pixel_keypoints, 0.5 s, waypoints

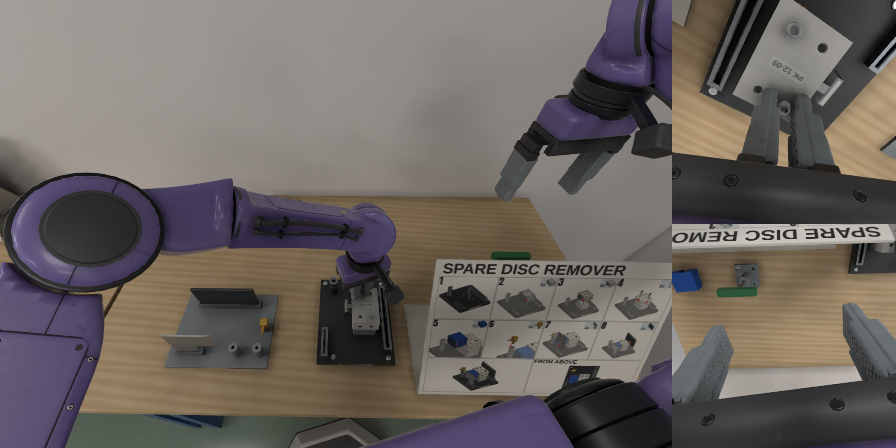R 297 -56 410, 0 65 76, -99 11 -9, 94. L 52 146 613, 0 65 76, -94 25 -22, 14. Base. Camera 657, 0 -65 -76

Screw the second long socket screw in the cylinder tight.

R759324498 L528553500517601501529595498 B500500500
